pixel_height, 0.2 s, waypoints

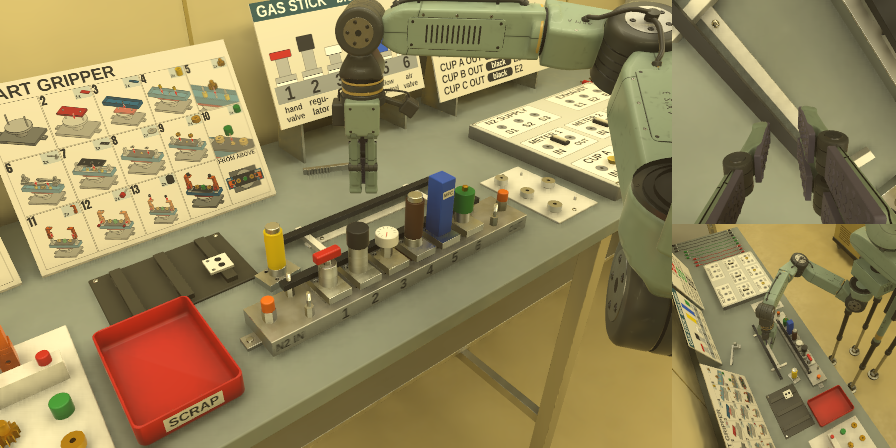R 30 438 806, 0 100 1, -8 1 -100, 22. Base. Camera 526, -2 55 84, 100 4 0

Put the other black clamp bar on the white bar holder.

R363175098499555500500 B500500500
